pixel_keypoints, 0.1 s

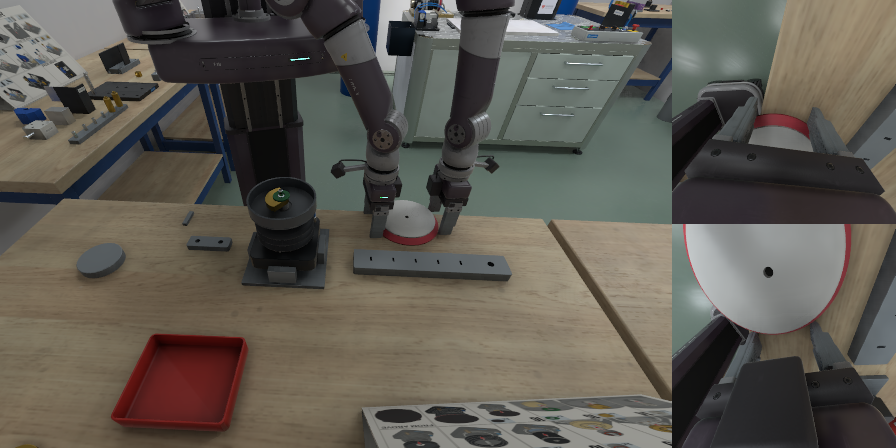R 86 -8 723, -4 73 68, 10 68 -72, 71. L 246 -14 735, -1 74 68, 7 67 -73, 71. Base. Camera 499, 2 -73 -68

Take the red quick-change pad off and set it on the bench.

R545429499535476495542512502 L614427501606508506595473498 B500500500
